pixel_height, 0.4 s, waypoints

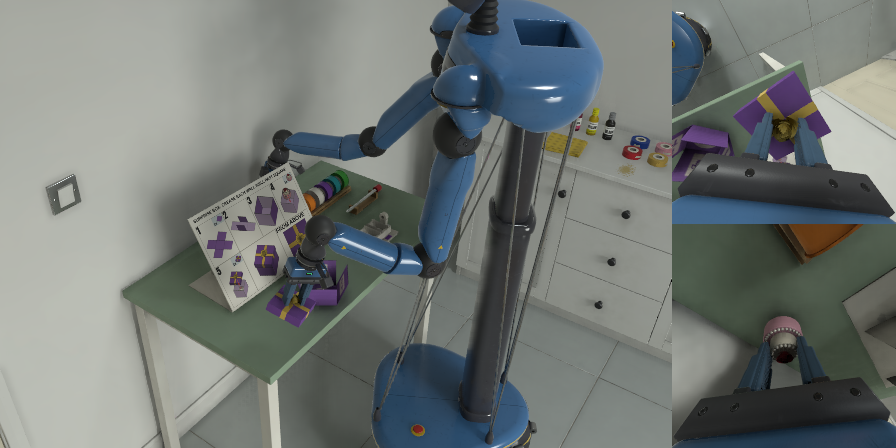R -230 1295 2014, -29 95 -11, 36 0 -93, 36. L -98 1168 1335, -31 95 -3, -88 -30 -37, 32. Base. Camera 1356, 1 57 82, 100 -1 0

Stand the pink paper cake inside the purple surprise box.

R267176142500500500497 L293274268500500500494 B500500500
